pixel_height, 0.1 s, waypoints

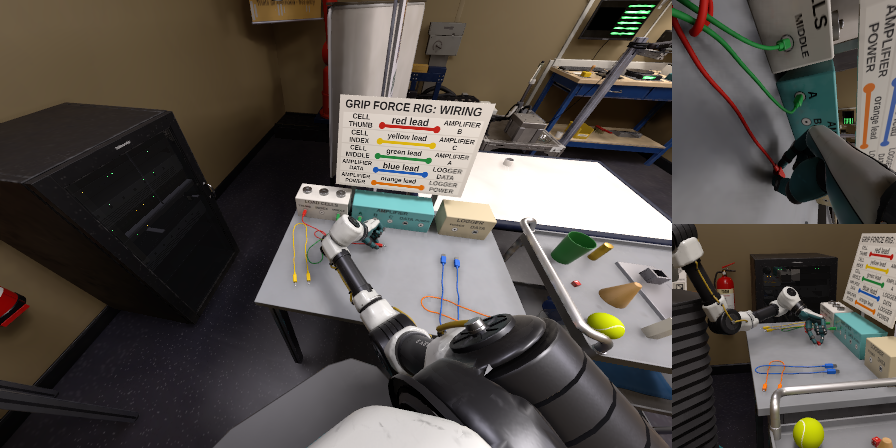R 150 636 525, 58 81 -9, 16 -1 99, 2, tips 15 34 125, 16 59 126, 7 43 74, -10 40 66, -21 40 59. Base. Camera 650, 0 71 70, 100 0 0

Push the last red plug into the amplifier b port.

R375242015500500501498t500501499i500497499m500500499r500500500l500500499 B500500500
